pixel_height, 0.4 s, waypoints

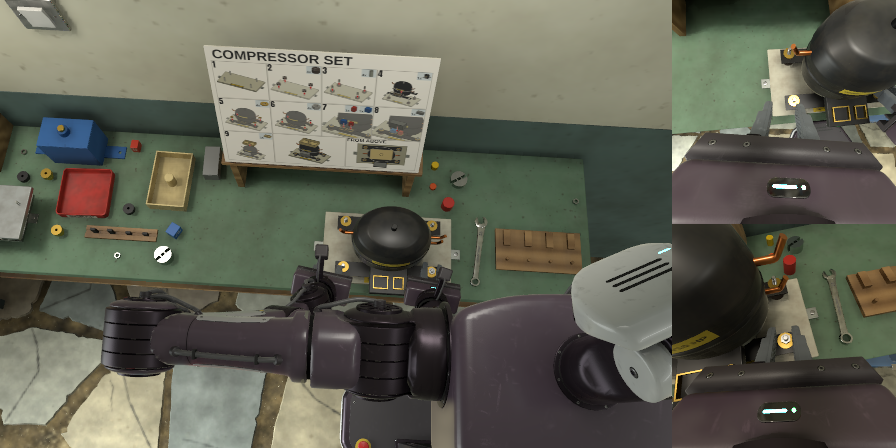R 215 1281 326, 14 67 73, 98 0 -19, 21. L -14 1210 309, 13 82 56, 97 -1 -23, 32. Base. Camera 1339, 0 95 32, 100 0 0

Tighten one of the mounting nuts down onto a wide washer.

R431269059500489500500 L328269130500500500500 B500500500
